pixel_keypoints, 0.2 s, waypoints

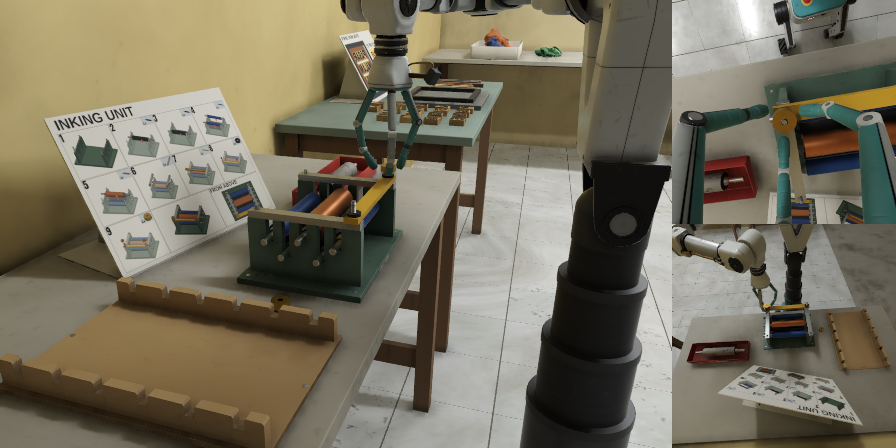R 98 -111 1100, 1 93 37, -86 19 -48, 43, tips 0 -28 199, 24 14 199, -24 14 199. Camera 457, 0 -93 -37

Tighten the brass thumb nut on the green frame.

R552317500564408501536415498t500500500i500500500m500500500
